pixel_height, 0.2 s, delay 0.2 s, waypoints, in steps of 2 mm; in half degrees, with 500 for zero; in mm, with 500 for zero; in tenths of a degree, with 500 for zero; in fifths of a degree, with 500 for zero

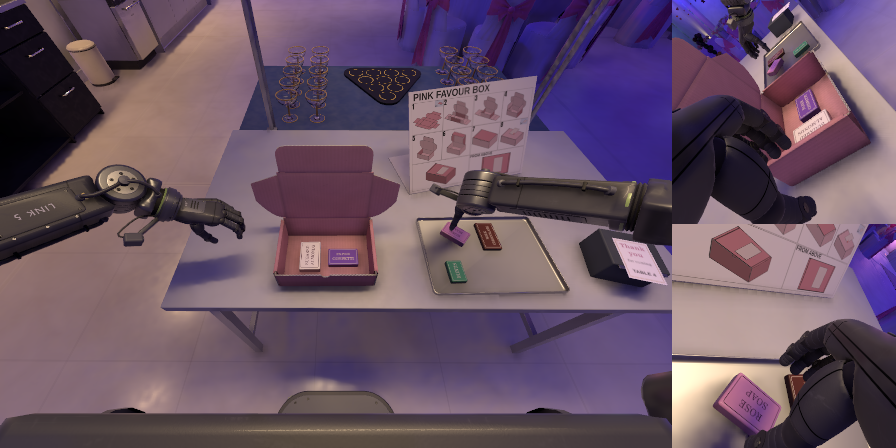R 319 537 425, 0 100 -1, 63 1 78, 64, tips 13 1 104, 18 77 105, 4 78 106, -10 78 102, -23 79 90. L -241 481 326, 17 98 3, -97 18 -17, 44, tips 13 -11 104, 17 -68 105, 4 -68 105, -10 -68 102, -23 -70 92. Base. Head 0 53. Camera 1415, 0 80 60, 100 0 0

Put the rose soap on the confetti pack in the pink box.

R463214437501505499501t500500500i500499500m500500500r500500500l500500500 L225236467500500500500t500500500i501500500r500500500l500501500 B500499500
